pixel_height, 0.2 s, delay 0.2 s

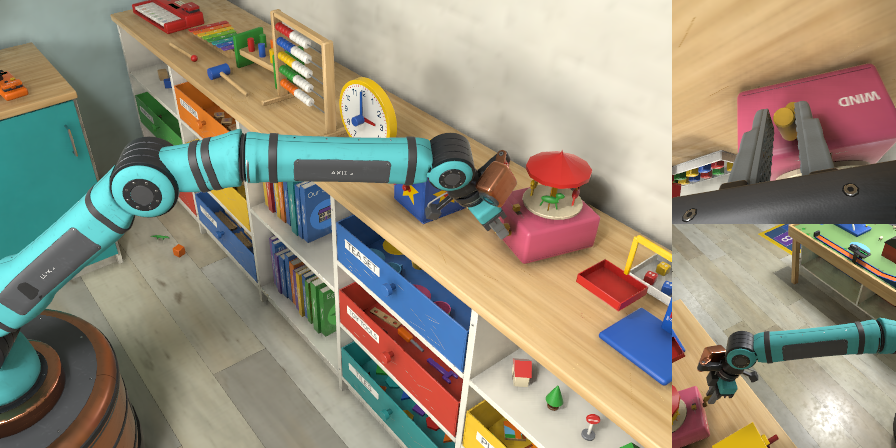R 302 845 1087, 52 83 17, -31 0 95, 19. Camera 917, -2 60 80, 100 3 0

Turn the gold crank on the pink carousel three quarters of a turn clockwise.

R501234067500500500499
